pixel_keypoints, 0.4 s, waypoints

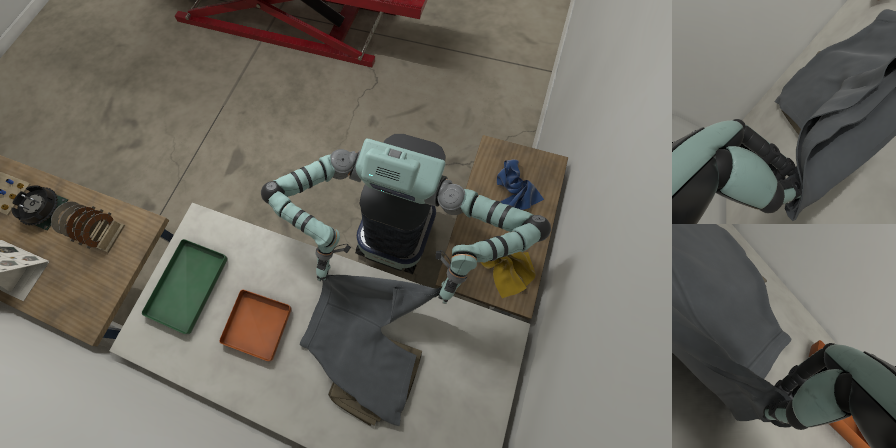R -42 204 1498, 9 39 92, -38 86 -34, 0, tips 13 32 105, 18 43 105, 3 41 105. L 379 256 1355, 8 39 92, 38 -87 33, 0, tips 15 -29 105, 18 -42 106, 3 -38 105. Base. Camera 1580, -10 -36 -93

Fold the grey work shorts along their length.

R483564487487575487486582487t505536479i498478487m501489494 L611602473605610475604618474t502465481i497523487m502512492 B499500500
